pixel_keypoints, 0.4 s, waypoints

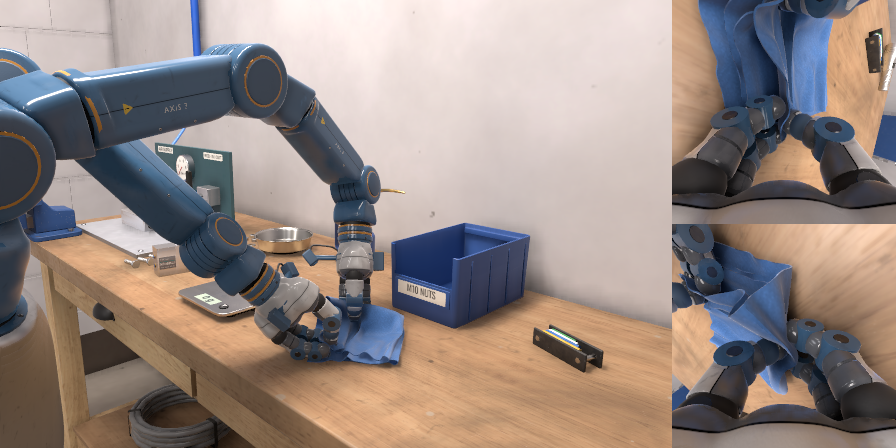R 31 147 931, -2 98 -21, 4 21 98, 0, tips 0 -7 111, 17 9 114, -17 9 114. L -17 171 829, 70 65 30, 71 -59 -37, 0, tips 0 9 112, 16 -8 115, -15 -8 114. Camera 385, 0 -97 -23

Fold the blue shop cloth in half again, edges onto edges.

Rt500506496i498495497m502494496 L429598501t500499499i500501499m500500499
